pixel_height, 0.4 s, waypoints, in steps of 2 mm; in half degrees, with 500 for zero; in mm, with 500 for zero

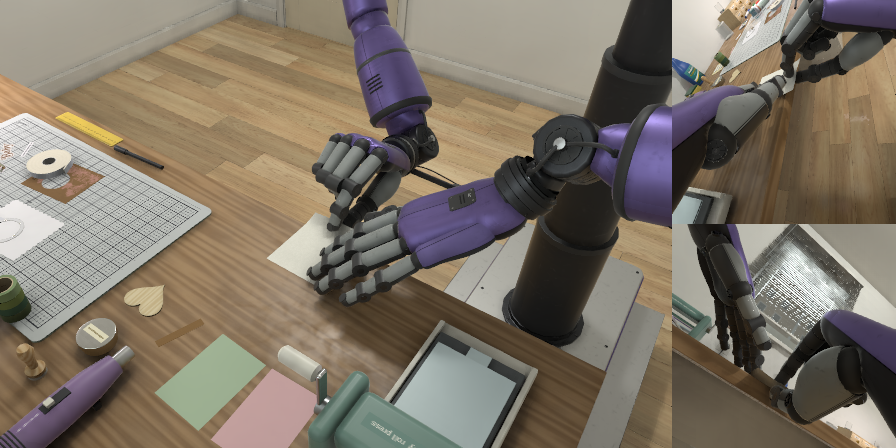R 5 677 754, -54 37 -75, -22 -93 -31, 0, tips 28 68 214, 29 93 215, 11 76 125, -17 71 111, -38 69 101. L 157 710 634, -3 100 -4, 100 3 -7, 51, tips 97 -182 130, 47 -251 170, 8 -268 179, -31 -254 170, -69 -213 152. Camera 1438, 0 67 74, 100 -1 0

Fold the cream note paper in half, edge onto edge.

R335223380500500500510t498487504i497515505m500500504r500500504l501500503 L425287362499500497499t500500500i500500500m501503503r500500500l500497496
